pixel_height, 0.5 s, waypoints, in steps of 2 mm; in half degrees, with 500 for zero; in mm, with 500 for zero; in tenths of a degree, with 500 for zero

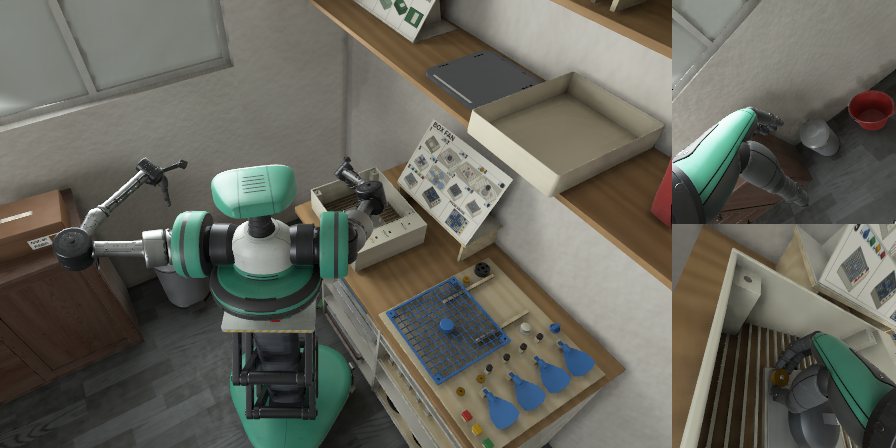R 127 1463 1442, -1 100 1, 100 1 3, 23, tips 15 27 124, 23 66 125, 6 65 124, -9 41 57, -22 40 52. L -614 1175 1211, 0 100 0, 41 0 -91, 96, tips 15 12 123, 21 -106 124, 4 -106 125, -13 -107 122, -28 -104 102. Base. Camera 2271, 0 74 67, 100 1 0

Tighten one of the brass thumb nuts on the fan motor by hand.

R366201405501384499506t500499500i500504501m500504501r499499506l501499506 L164191548 B500500500
